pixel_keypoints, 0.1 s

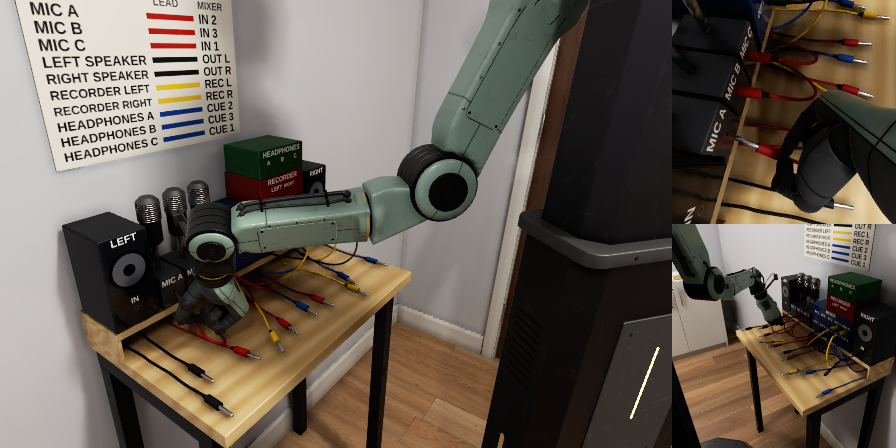R -269 188 801, -65 70 29, 58 22 78, 0, tips 22 45 128, 25 65 130, 8 54 76, -14 51 67. Base. Camera 539, 2 -92 -39

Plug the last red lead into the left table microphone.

R393584502351648499361648504t501509496i502492496m500500500r500500500 B500500500
